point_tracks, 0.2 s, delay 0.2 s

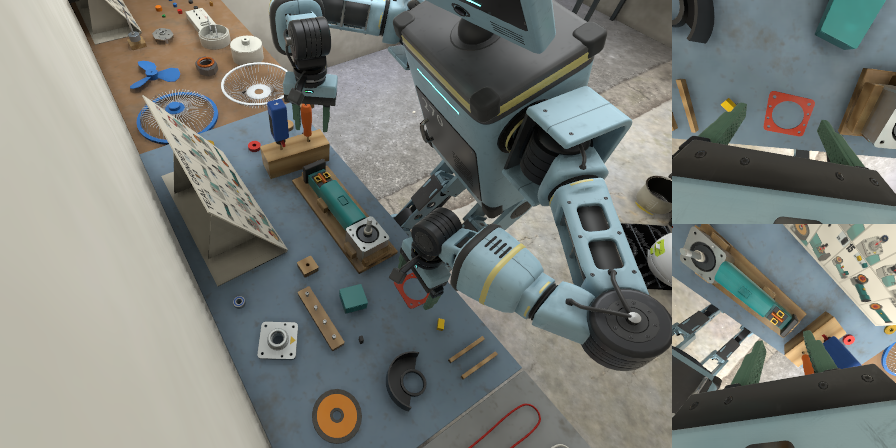R -57 -234 924, -3 59 80, -100 -8 3, 53. L 181 137 894, -2 59 81, -42 -74 53, 100. Base. Camera 861, 3 -59 -81
0: (309.6, 78.1, 0.827)
1: (326.4, 124.7, 0.923)
2: (295.3, 122.4, 0.925)
10: (425.6, 255.6, 0.797)
11: (401.0, 262.4, 0.925)
12: (429.0, 305.6, 0.862)
base: (0.000, 0.000, 0.000)

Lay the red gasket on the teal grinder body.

0: (285.1, 59.8, 0.862)
1: (305.2, 103.4, 0.965)
2: (272.4, 107.2, 0.953)
10: (423.6, 257.7, 0.833)
11: (400.1, 263.9, 0.961)
12: (426.9, 305.5, 0.898)
